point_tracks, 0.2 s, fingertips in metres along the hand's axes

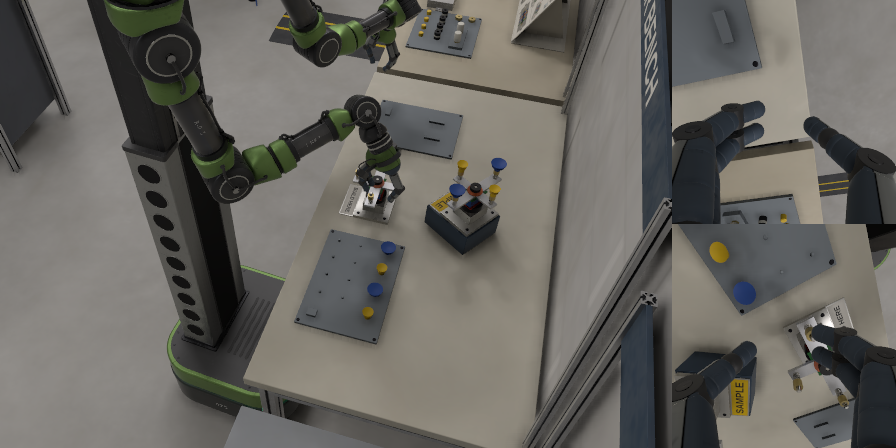R 111 -85 1640, -2 63 78, -78 -50 38, 51, tips 0 -35 145, 12 34 146, -12 34 146. L 142 -522 2087, -1 64 76, -84 -42 34, 36, tips 0 27 145, 12 -26 147, -12 -26 146. Base. Camera 1374, 1 -65 -76
0: (382.5, 156.0, 1.547)
1: (390.3, 196.3, 1.626)
2: (367.8, 182.9, 1.653)
3 thumb: (0.000, -0.035, 0.145)
4 index: (0.012, 0.034, 0.146)
5 middle: (-0.012, 0.034, 0.146)
10: (381.6, 28.8, 1.996)
11: (371.6, 58.3, 2.097)
12: (386.6, 64.2, 2.078)
13 thumb: (0.000, 0.027, 0.145)
14 index: (0.012, -0.026, 0.147)
15 middle: (-0.012, -0.026, 0.146)
base: (0.000, 0.000, 0.000)

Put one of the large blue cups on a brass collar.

0: (389.9, 180.0, 1.552)
1: (397.3, 219.5, 1.630)
2: (375.1, 205.5, 1.659)
10: (381.7, 28.8, 1.995)
11: (371.8, 58.4, 2.097)
12: (386.6, 64.2, 2.078)
